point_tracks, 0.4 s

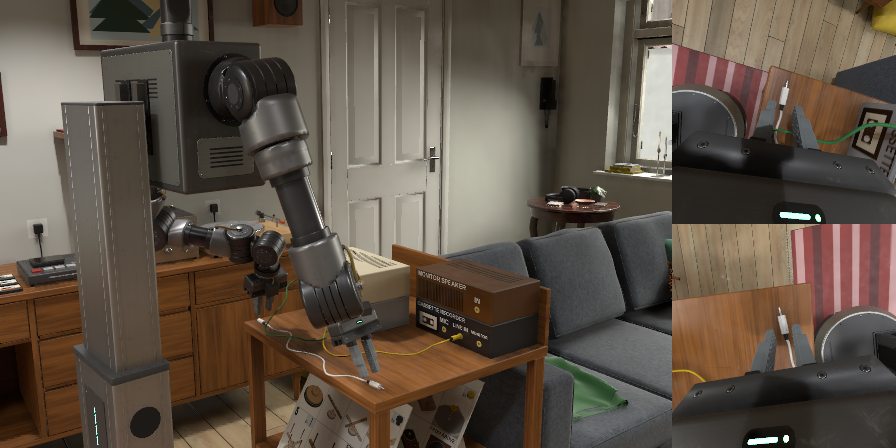R 73 321 1477, 33 94 -8, -74 21 -63, 24. L -202 232 1855, -14 81 57, 80 -24 54, 24. Base. Camera 645, -1 -98 -20
0: (349.9, 316.6, 1.487)
1: (375.0, 364.9, 1.491)
2: (360.9, 371.8, 1.463)
10: (265.4, 273.5, 1.787)
11: (268.8, 304.3, 1.867)
12: (255.2, 309.2, 1.843)
base: (0.000, 0.000, 0.000)

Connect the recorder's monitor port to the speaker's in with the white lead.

0: (353.3, 326.0, 1.484)
1: (378.5, 374.4, 1.489)
2: (364.6, 381.5, 1.461)
10: (264.0, 284.5, 1.809)
11: (267.5, 314.6, 1.889)
12: (254.1, 319.6, 1.866)
